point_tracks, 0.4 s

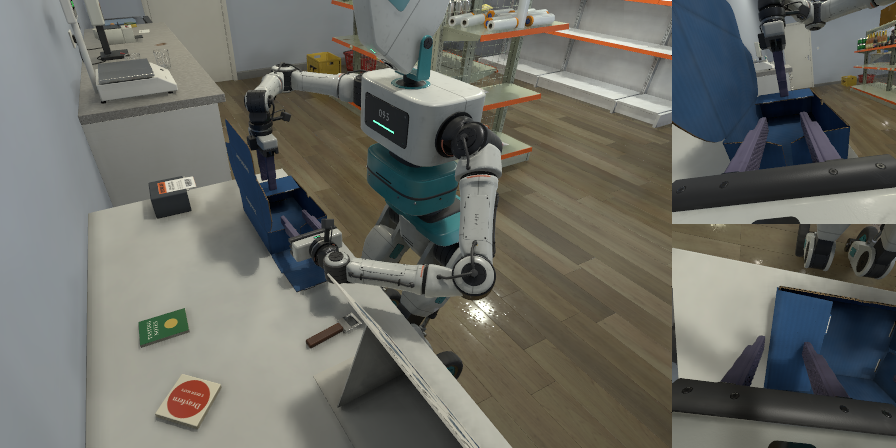R -215 -137 1309, 2 81 59, 47 51 -72, 62. L -116 -16 1154, -46 -46 76, 89 -28 37, 53. Base. Camera 1522, -1 -81 -58
0: (262.9, 145.6, 1.239)
1: (263.2, 174.8, 1.339)
2: (272.1, 185.9, 1.280)
10: (311.6, 237.9, 1.062)
11: (305.6, 213.8, 1.167)
12: (281.7, 220.8, 1.140)
base: (0.000, 0.000, 0.000)

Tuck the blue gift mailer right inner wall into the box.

0: (262.9, 149.7, 1.245)
1: (263.3, 178.5, 1.345)
2: (272.2, 189.7, 1.286)
10: (311.9, 240.4, 1.066)
11: (306.1, 216.3, 1.172)
12: (281.9, 223.7, 1.145)
